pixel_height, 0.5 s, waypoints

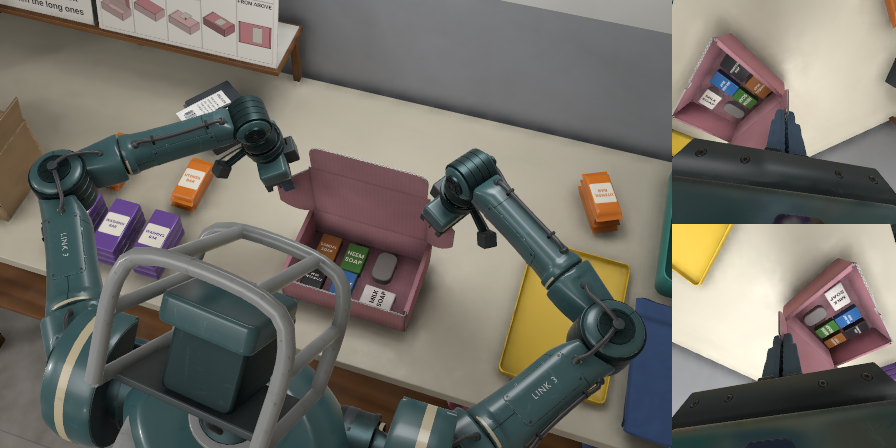R 158 1111 745, -8 97 22, -78 8 -63, 2. L -121 1113 845, 20 97 13, -23 -9 97, 2. Base. Camera 1305, -2 83 56, 100 3 0

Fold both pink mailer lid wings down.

R428238182515572507499 L292201181507428486498 B500500500
